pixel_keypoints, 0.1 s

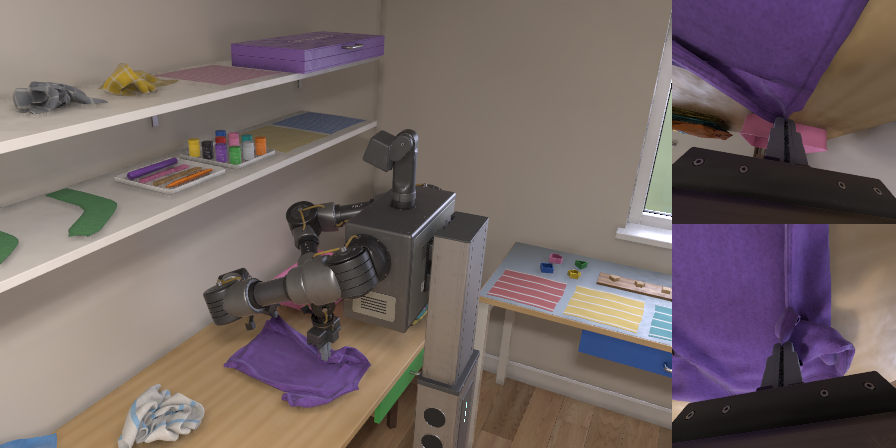R -32 406 1892, 5 87 49, 57 -43 70, 3. L -213 304 2080, 33 44 84, -87 -19 45, 3. Base. Camera 1152, 2 -92 -38

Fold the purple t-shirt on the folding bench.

R484651502485700502487697499 L418617492429631494438635491 B500500500
